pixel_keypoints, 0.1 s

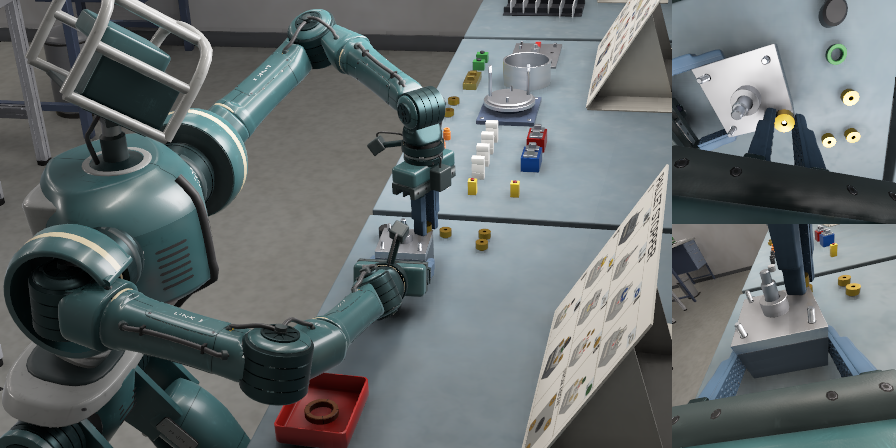R 109 66 1849, 23 -18 96, 97 4 -23, 84. L 151 1 1873, 7 89 46, 66 -38 64, 20. Base. Camera 943, -7 -89 -46

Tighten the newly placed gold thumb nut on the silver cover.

R551583500537556499592561500 L586402500594497495583501506 B500500500
